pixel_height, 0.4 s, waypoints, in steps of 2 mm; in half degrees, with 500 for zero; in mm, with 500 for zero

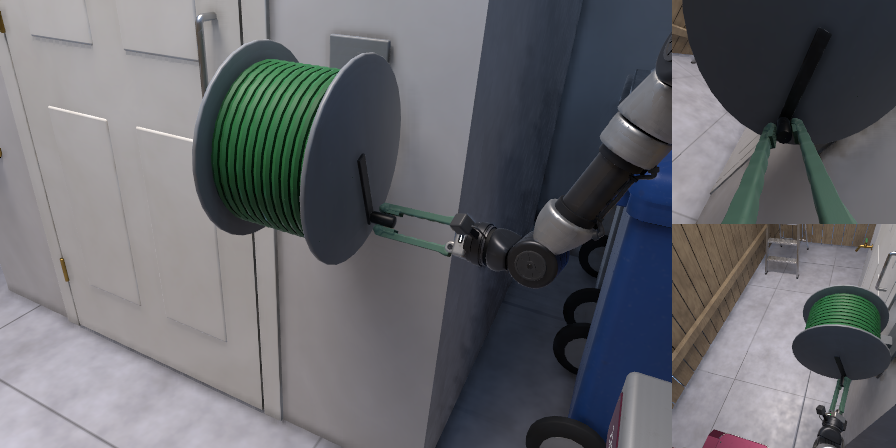R 98 437 828, -81 9 59, 27 -83 49, 21. Camera 1253, 1 47 88, 100 -2 0

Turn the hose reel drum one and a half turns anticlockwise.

R403170442556500470495
